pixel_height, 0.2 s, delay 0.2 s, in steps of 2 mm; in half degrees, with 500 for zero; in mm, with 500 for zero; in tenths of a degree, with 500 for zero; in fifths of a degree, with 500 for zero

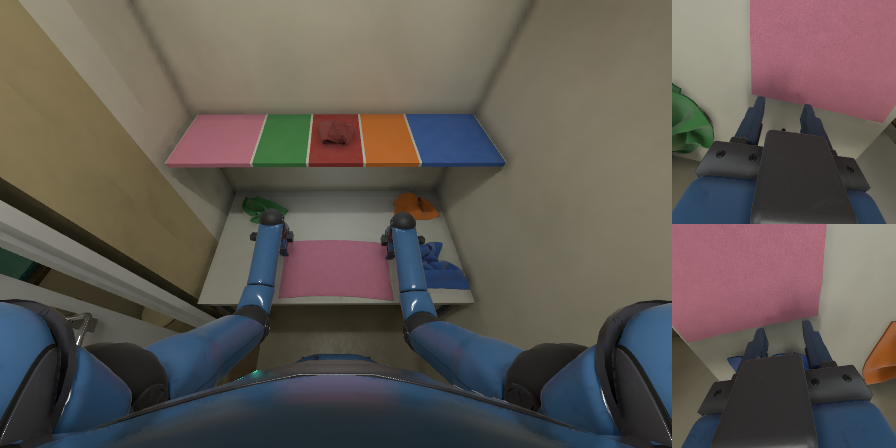R 214 803 445, 0 99 11, 0 -11 99, 51. L -207 805 460, 0 99 12, 0 12 -99, 52. Base. Head 0 54. Camera 1697, 0 81 58, 100 0 0

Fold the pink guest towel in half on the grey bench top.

R386246432488500500504 L287243430488500500500 B500500500
